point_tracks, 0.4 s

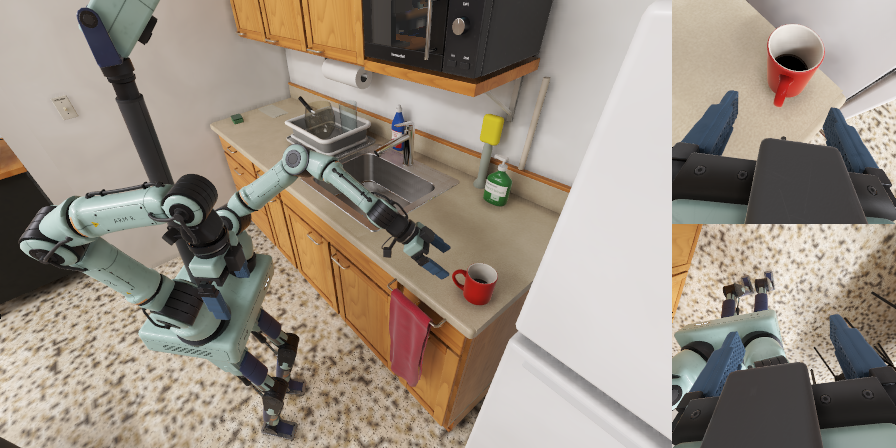R -206 135 669, 10 77 63, -15 64 -76, 94. L 301 102 943, 79 58 20, -28 63 -73, 94. Camera 1706, -10 -77 -63
0: (211.8, 247.0, 0.594)
1: (241.9, 269.6, 0.713)
2: (219.7, 314.9, 0.626)
10: (410.3, 235.1, 0.920)
11: (441.4, 274.5, 0.902)
12: (443.2, 245.7, 0.985)

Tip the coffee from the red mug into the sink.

0: (212.0, 246.9, 0.594)
1: (242.1, 269.5, 0.713)
2: (219.9, 314.8, 0.626)
10: (418.5, 244.9, 0.959)
11: (447.7, 284.4, 0.927)
12: (454.6, 256.4, 1.004)
